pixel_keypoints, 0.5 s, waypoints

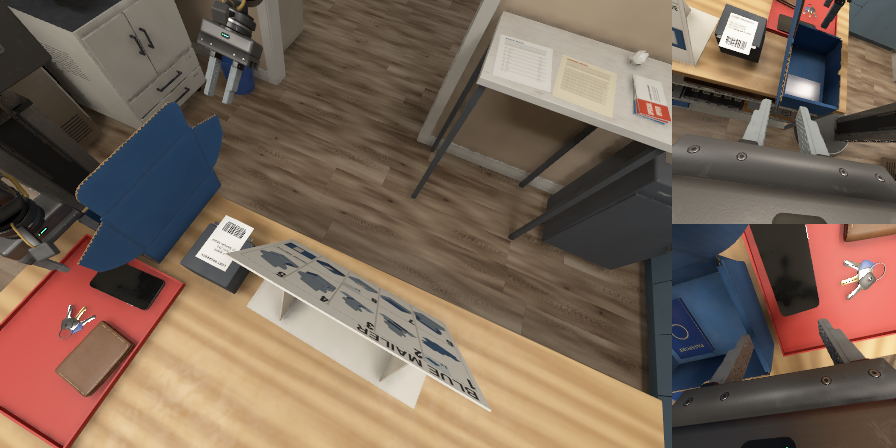R -516 47 565, -7 42 91, -45 80 -40, 82. L -248 -275 592, -40 85 35, -90 -44 4, 33. Base. Camera 677, 7 -42 -90

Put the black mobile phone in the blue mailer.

R230550605294545585254609586 L398213501 B500500500
